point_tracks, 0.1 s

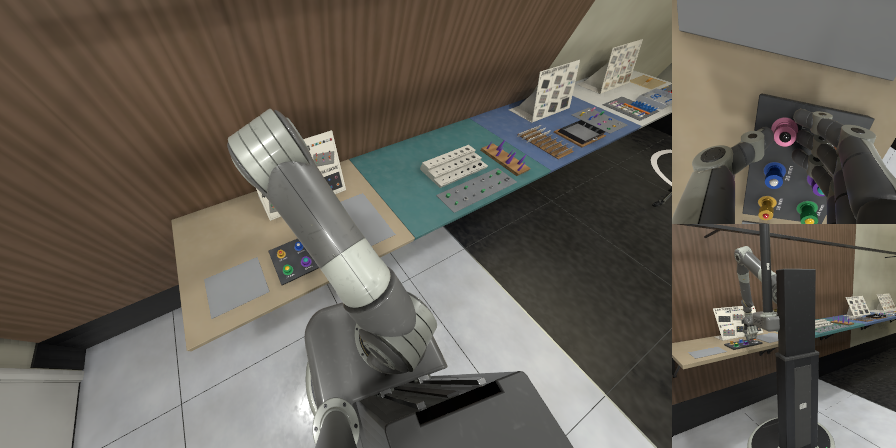R -92 55 973, 0 58 82, 59 66 -46, 29, tips 0 -26 176, 30 21 177, 0 27 179, -30 23 177. Base. Camera 871, 0 -57 -82
0: (311.6, 219.5, 0.875)
1: (310.7, 231.9, 0.984)
2: (317.0, 239.7, 0.962)
3: (0.000, -0.026, 0.176)
4: (0.030, 0.021, 0.177)
5: (0.000, 0.027, 0.179)
6: (-0.030, 0.023, 0.177)
base: (0.000, 0.000, 0.000)

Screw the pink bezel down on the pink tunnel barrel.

0: (311.7, 219.3, 0.874)
1: (308.5, 232.9, 0.980)
2: (319.6, 238.4, 0.964)
3: (0.000, -0.031, 0.176)
4: (0.030, 0.027, 0.178)
5: (0.000, 0.031, 0.179)
6: (-0.030, 0.028, 0.178)
